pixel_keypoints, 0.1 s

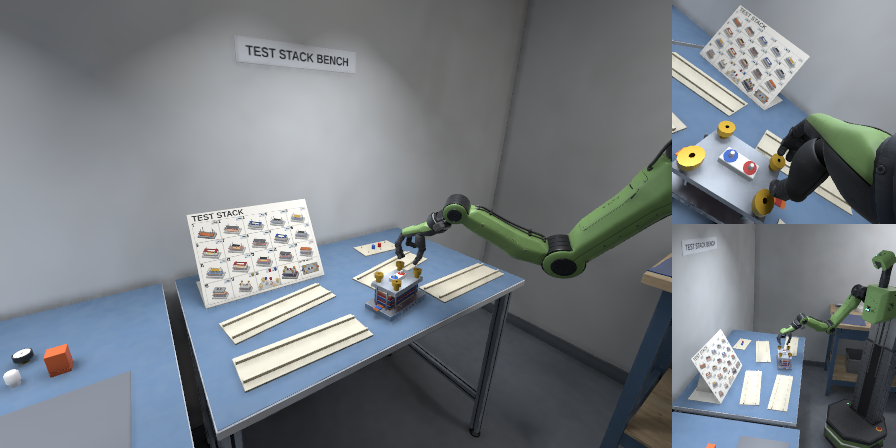R 231 107 976, -10 93 36, -70 -33 63, 36, tips 15 21 124, 24 72 125, 6 72 125, -10 40 66. Base. Camera 559, 1 -95 -32

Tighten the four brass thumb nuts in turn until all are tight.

R579502474583556494565548484t500500500i500500501m500500500r500500500 B500500500
